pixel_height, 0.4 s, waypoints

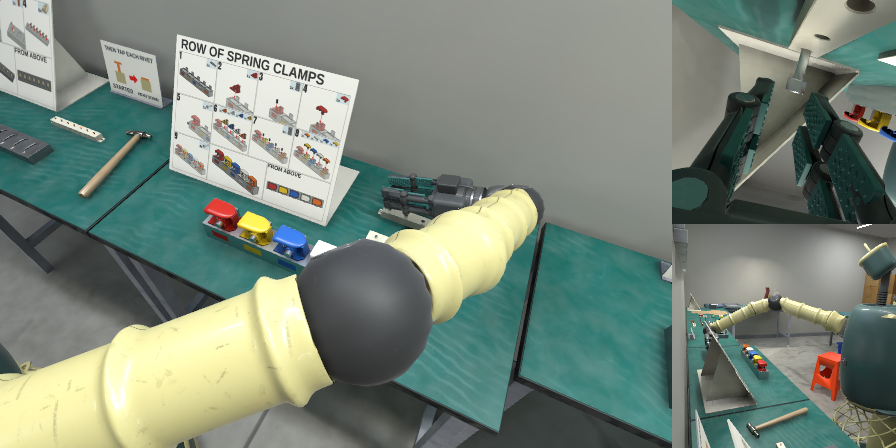R 127 562 552, -87 26 43, -44 0 -90, 28. Base. Camera 637, 1 77 64, 100 -1 0

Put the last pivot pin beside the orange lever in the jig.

R393192071 B500500500
